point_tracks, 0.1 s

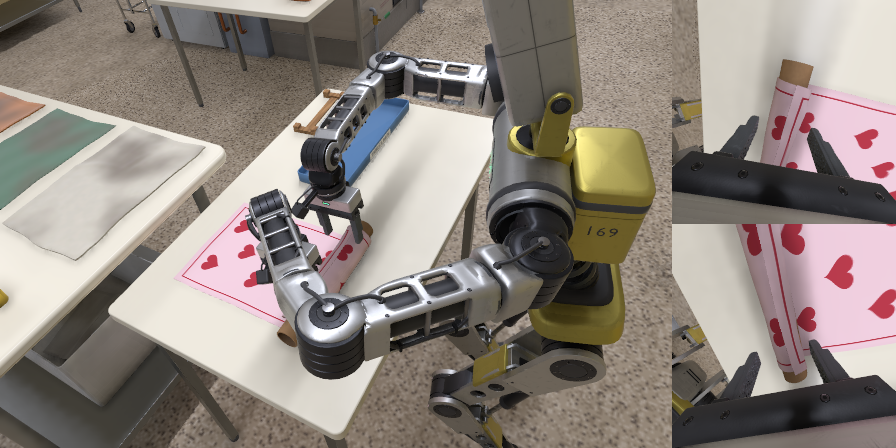R 15 19 1046, 22 71 67, -84 -22 50, 68. L -66 127 957, 22 72 66, -84 -21 50, 68. Base. Camera 1668, -13 -69 -71
0: (329.8, 189.8, 0.966)
1: (359.6, 236.5, 1.024)
2: (325.3, 227.3, 1.068)
10: (284.3, 245.3, 0.878)
11: (284.2, 280.7, 0.979)
12: (319.8, 293.1, 0.935)
base: (0.000, 0.000, 0.000)

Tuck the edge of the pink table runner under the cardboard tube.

0: (327.4, 191.1, 0.974)
1: (357.6, 238.1, 1.033)
2: (318.9, 226.4, 1.080)
10: (282.6, 246.5, 0.884)
11: (277.6, 279.3, 0.989)
12: (318.1, 294.9, 0.942)
